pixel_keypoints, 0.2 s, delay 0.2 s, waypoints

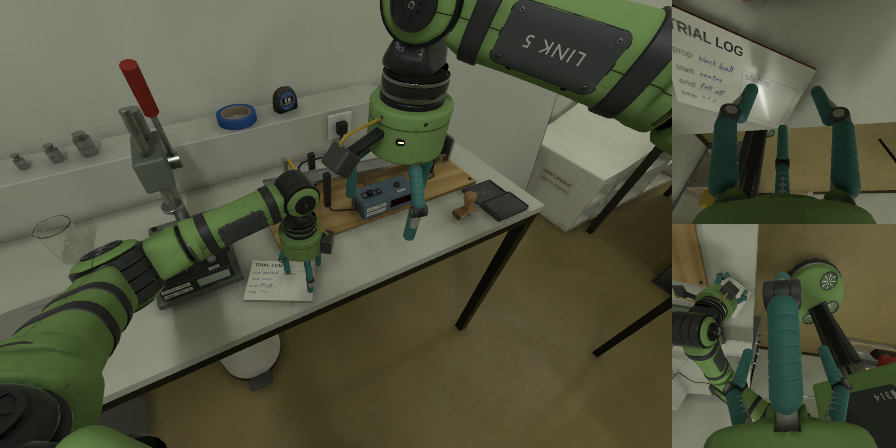R 75 -24 420, 0 70 72, 95 23 -22, 102. L -68 108 702, 0 70 72, 66 -54 53, 68. Camera 607, 0 -70 -72

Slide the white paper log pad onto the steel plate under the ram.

R570345499510457501604487498 L437519495459557495428592497
